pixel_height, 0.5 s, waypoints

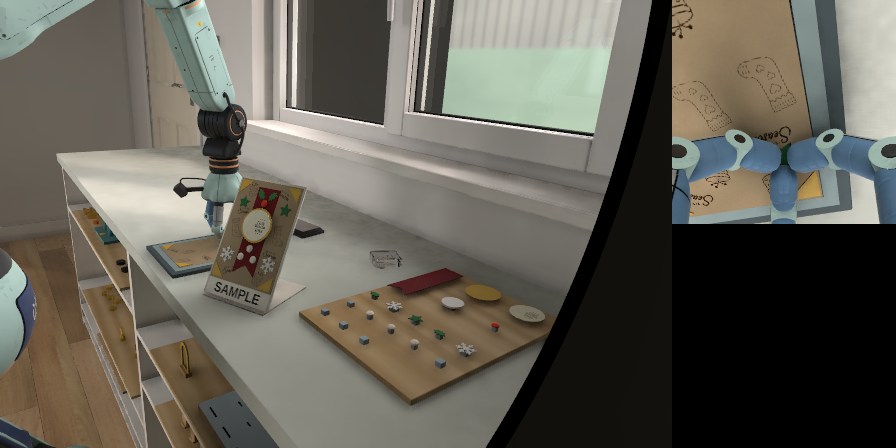R -223 363 984, 0 100 0, 11 0 99, 7, tips 0 -11 132, 10 6 132, -10 5 132. Base. Camera 373, 1 31 95, 100 -4 0

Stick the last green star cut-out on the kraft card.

R232223047500500500530t500485501i512507501m487507501 B500500500
